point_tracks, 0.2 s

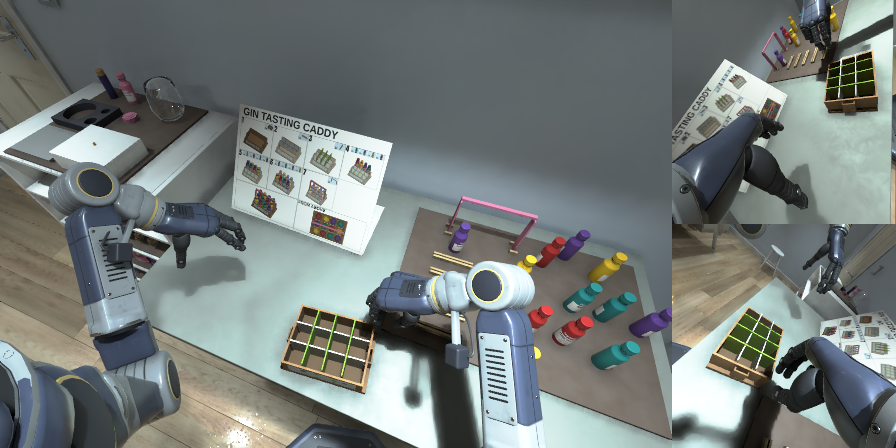R 102 184 607, -5 61 79, -92 -34 20, 18, tips 15 31 124, 23 63 125, 6 64 125, -10 40 66, -21 39 59. L -249 59 631, 0 63 78, -92 30 -25, 96, tips 15 12 123, 21 -106 124, 4 -106 125, -13 -107 122, -28 -104 102. Base. Camera 710, 0 -63 -78
0: (401.6, 291.2, 0.512)
1: (397.3, 322.5, 0.603)
2: (378.6, 314.7, 0.611)
3: (0.015, 0.031, 0.124)
4: (0.023, 0.063, 0.125)
5: (0.006, 0.064, 0.125)
6: (-0.010, 0.040, 0.066)
7: (-0.021, 0.039, 0.059)
10: (189.0, 213.3, 0.538)
11: (180.4, 262.2, 0.616)
12: (239.4, 243.4, 0.645)
13: (0.015, 0.012, 0.123)
14: (0.021, -0.106, 0.124)
15: (0.004, -0.106, 0.125)
16: (-0.013, -0.107, 0.122)
17: (-0.028, -0.104, 0.102)
base: (0.000, 0.000, 0.000)

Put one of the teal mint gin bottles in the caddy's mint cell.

0: (433.1, 292.0, 0.506)
1: (425.1, 325.2, 0.595)
2: (405.4, 314.3, 0.606)
3: (0.015, 0.029, 0.124)
4: (0.023, 0.064, 0.125)
5: (0.006, 0.065, 0.125)
6: (-0.010, 0.040, 0.065)
7: (-0.021, 0.040, 0.059)
10: (189.2, 213.4, 0.538)
11: (180.5, 262.2, 0.616)
12: (239.5, 243.4, 0.645)
